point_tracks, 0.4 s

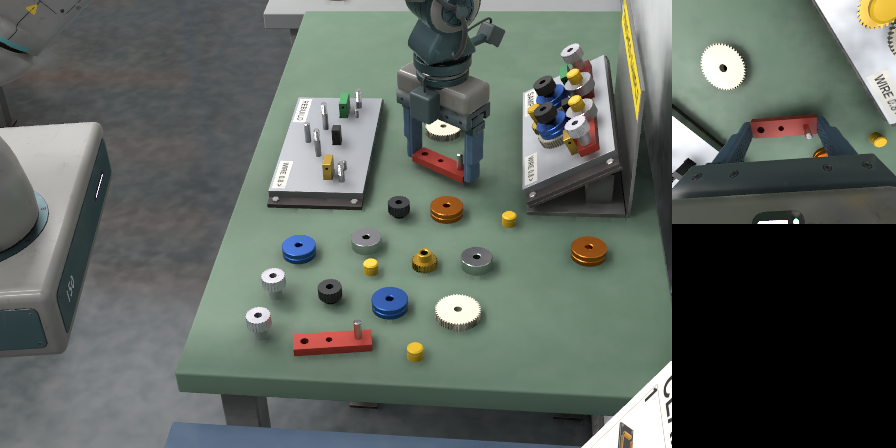R 136 -83 1376, 6 80 60, 73 38 -57, 82. Base. Camera 790, -7 -80 -60
0: (441.6, 75.0, 1.304)
1: (411.1, 144.1, 1.406)
2: (473.8, 171.6, 1.347)
base: (0.000, 0.000, 0.000)

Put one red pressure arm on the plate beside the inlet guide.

0: (395.8, 17.4, 1.320)
1: (384.8, 85.9, 1.427)
2: (413.7, 118.8, 1.358)
